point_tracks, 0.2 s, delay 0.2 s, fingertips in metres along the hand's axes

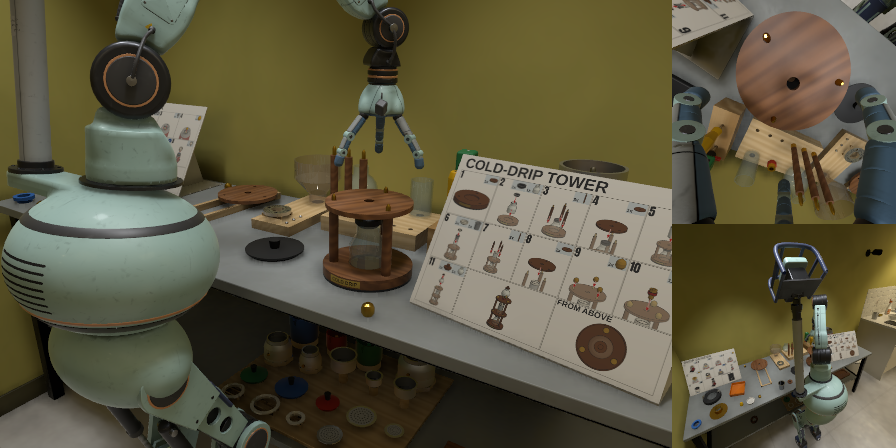R 88 -135 1071, -2 94 34, -82 -21 53, 142, tips 0 -92 141, 78 45 143, -78 45 142. Base. Camera 473, 0 -94 -34
0: (380.5, 97.9, 1.030)
1: (413.0, 163.4, 1.028)
2: (344.9, 151.9, 1.114)
3 thumb: (0.000, -0.092, 0.141)
4 index: (0.078, 0.045, 0.143)
5 middle: (-0.078, 0.045, 0.142)
base: (0.000, 0.000, 0.000)

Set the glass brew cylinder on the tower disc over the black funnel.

0: (389.0, 96.2, 1.062)
1: (413.5, 161.2, 1.051)
2: (360.3, 147.3, 1.158)
3 thumb: (0.000, -0.076, 0.146)
4 index: (0.063, 0.036, 0.146)
5 middle: (-0.063, 0.036, 0.146)
